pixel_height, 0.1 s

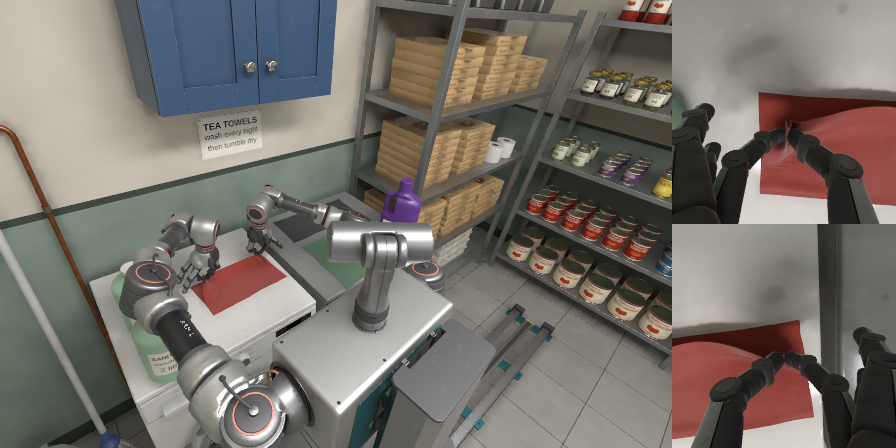R -228 871 1048, -8 98 18, 77 -5 64, 0, tips 0 -9 145, 23 78 145, 0 8 148, -23 87 141. L -390 870 889, -17 98 10, 75 6 66, 0, tips 0 12 145, 23 -78 145, 0 -5 148, -23 -77 145. Base. Camera 932, 5 56 82, 100 -8 0

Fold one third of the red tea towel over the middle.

R263249090503499506500t500515493i500500500m500476487r500500500 L207275090507501501500t500486494i500500500m500523487r500500500 B500500500
